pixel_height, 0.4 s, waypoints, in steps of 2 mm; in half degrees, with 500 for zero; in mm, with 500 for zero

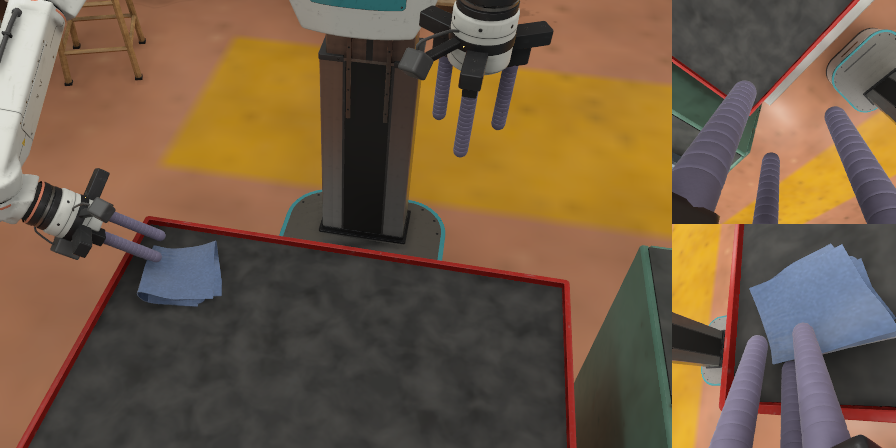R -280 774 693, 75 65 11, 32 -22 -92, 27. L 156 504 647, 0 100 1, -69 0 72, 67. Camera 1766, 0 72 69, 100 0 0

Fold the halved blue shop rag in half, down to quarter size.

R138235506499500513500 L465125631500500500500
